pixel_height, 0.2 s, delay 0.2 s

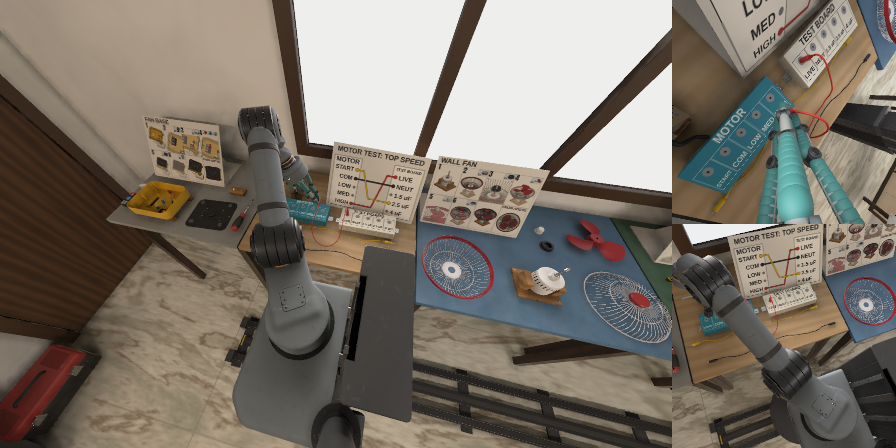R -87 731 654, 46 88 -11, 86 -47 -19, 14. Base. Head -77 54. Camera 857, 0 81 58, 100 0 0

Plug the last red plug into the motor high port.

R319201098497500492486 B500500500
